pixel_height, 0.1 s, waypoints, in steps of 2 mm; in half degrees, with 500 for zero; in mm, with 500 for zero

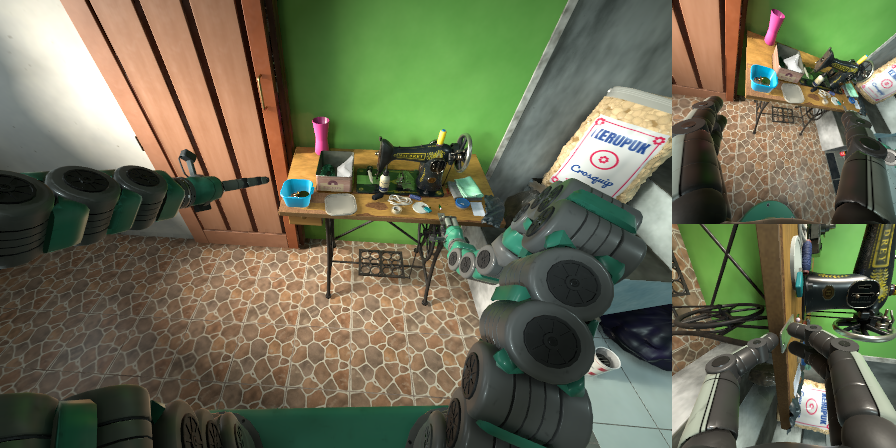R 410 730 720, 7 28 96, 2 -96 28, 10, tips 0 -15 145, 12 12 146, -12 12 146. L -238 405 528, 37 50 79, 91 -36 -20, 126, tips 0 75 145, 12 -74 147, -12 -74 147. Camera 1493, 0 71 70, 100 0 0

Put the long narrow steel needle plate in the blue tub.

R443222382499500500492t500507497i500495498m500494498 L237185544
